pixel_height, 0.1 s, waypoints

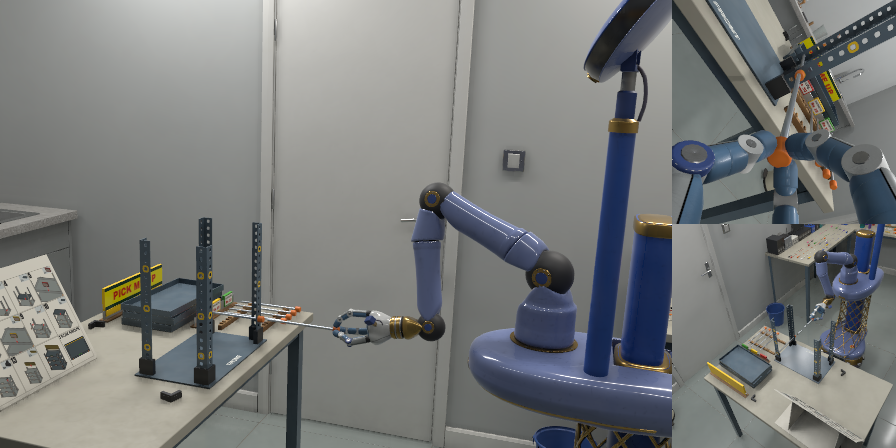R 29 655 1816, -94 16 31, 19 -49 85, 10, tips 0 -15 145, 9 5 145, -12 8 145. Base. Camera 738, 1 20 98, 100 -3 0

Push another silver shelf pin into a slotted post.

R330336082499499497517t500528482i469482471m533477469 B499500500
